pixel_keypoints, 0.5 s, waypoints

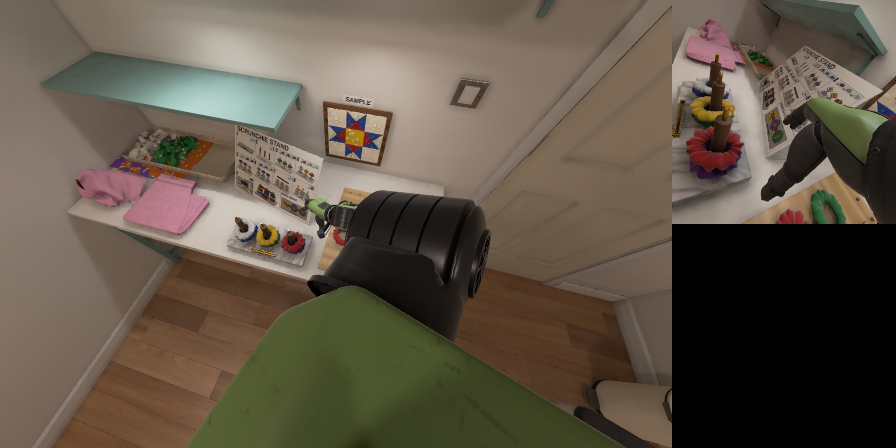R -84 -15 842, -24 41 88, -55 -81 23, 96, tips 15 -12 123, 24 105 125, 6 106 125, -10 40 66. Base. Head -58 60. Camera 1613, 0 -50 -87

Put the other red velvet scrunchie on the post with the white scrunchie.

R512480572512525542502488572t500500500i500501500m500500500r500500500
